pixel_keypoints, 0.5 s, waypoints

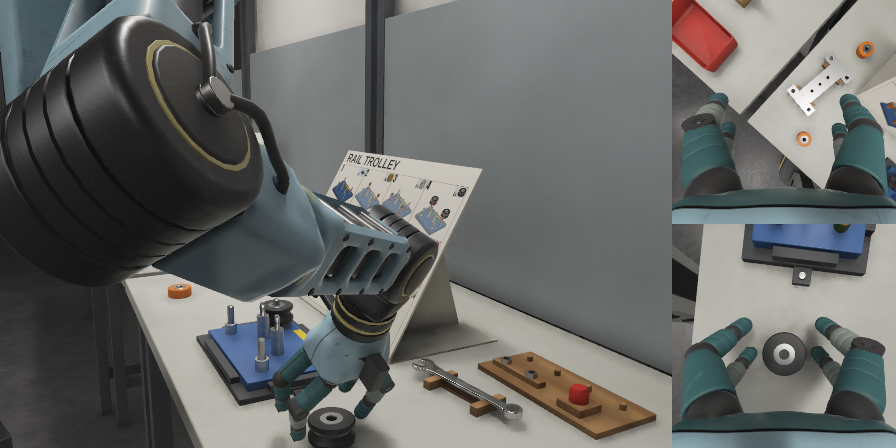R -13 198 655, -27 78 57, 84 -11 54, 65, tips 19 -41 131, 19 40 131, -19 40 131, -19 -40 131. L -323 -109 1202, 18 78 60, 93 7 -37, 112, tips 19 66 131, 19 -66 131, -19 -66 131, -19 66 131. Base. Camera 353, 0 -98 -19

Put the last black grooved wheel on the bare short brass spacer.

R518659501467779514508760489t500517500i500484500m500484500r500516500 L317338500i500500500m500500500 B500500500
